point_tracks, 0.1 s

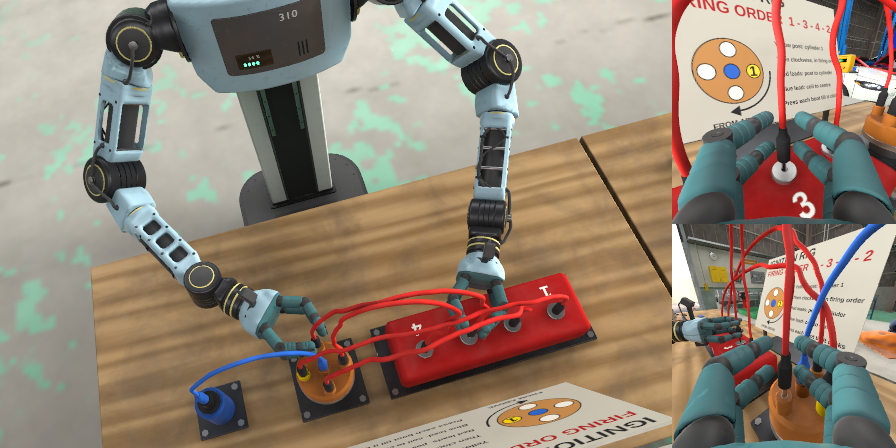R -38 193 934, 89 38 -25, -45 81 -38, 21, tips 18 -18 131, 19 18 131, -19 19 131, -19 -19 131. L 242 179 963, -22 88 -43, -97 -17 16, 21, tips 19 19 131, 19 -19 131, -19 -18 131, -19 18 131. Base. Camera 1878, -6 -46 -89
0: (252.3, 307.4, 0.964)
1: (318.3, 326.1, 0.942)
2: (307.2, 347.4, 0.926)
3: (0.018, -0.018, 0.131)
4: (0.019, 0.018, 0.131)
5: (-0.019, 0.019, 0.131)
6: (-0.019, -0.019, 0.131)
10: (480.5, 263.0, 1.015)
11: (461.3, 322.9, 0.967)
12: (485.0, 327.6, 0.960)
13: (0.019, 0.019, 0.131)
14: (0.019, -0.019, 0.131)
15: (-0.019, -0.018, 0.131)
16: (-0.019, 0.018, 0.131)
base: (0.000, 0.000, 0.000)

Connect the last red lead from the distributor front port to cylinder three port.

0: (252.2, 307.4, 0.964)
1: (317.6, 327.2, 0.940)
2: (307.7, 346.2, 0.927)
3: (0.018, -0.014, 0.131)
4: (0.019, 0.014, 0.131)
5: (-0.019, 0.014, 0.131)
6: (-0.019, -0.015, 0.131)
10: (480.7, 263.1, 1.015)
11: (463.3, 323.4, 0.966)
12: (483.3, 327.4, 0.960)
13: (0.019, 0.014, 0.131)
14: (0.019, -0.013, 0.131)
15: (-0.019, -0.013, 0.131)
16: (-0.019, 0.013, 0.131)
